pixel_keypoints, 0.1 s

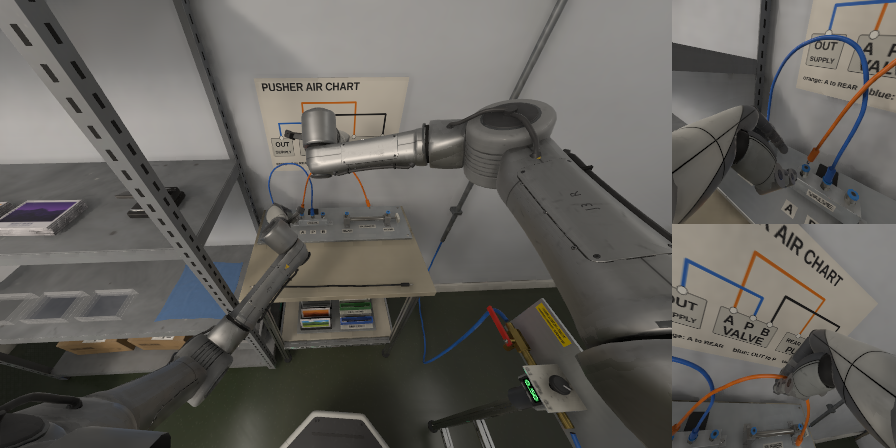R -9 -201 727, 1 49 87, 39 -80 45, 0, tips 18 45 135, 19 56 136, 7 48 68, -11 47 60. L -161 -35 837, 35 3 94, 77 56 -31, 15, tips 15 -29 134, 17 -72 136, 7 -47 80, -11 -43 71. Base. Head 3 44. Camera 669, 0 -72 -70

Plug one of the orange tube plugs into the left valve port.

R495359500t502515495i501485494m500500500r500500500 L437481500460489498452480502t500500501i500500500m500500501r500500501 B500500500
